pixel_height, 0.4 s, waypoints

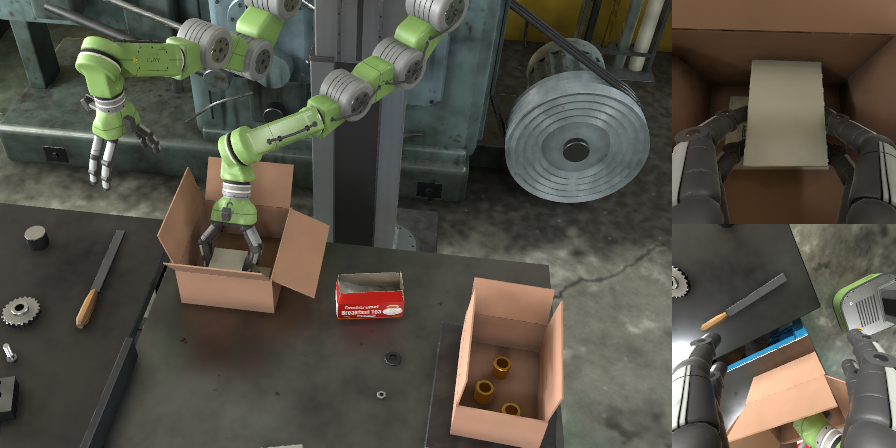R -439 1032 1256, 1 100 0, 55 0 83, 126, tips 18 -74 147, 18 74 147, -18 74 147, -18 -74 147. L -219 1195 1111, -11 82 -57, -99 -2 16, 65, tips 18 42 147, 18 -39 147, -18 -39 146, -18 41 147. Camera 1243, 0 69 72, 100 -1 0

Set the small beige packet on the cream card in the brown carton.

R125162211500499500500t500501500i500500500m500500500r500500500 L228267040500501501503t500502500i500499500m500499500r500502500
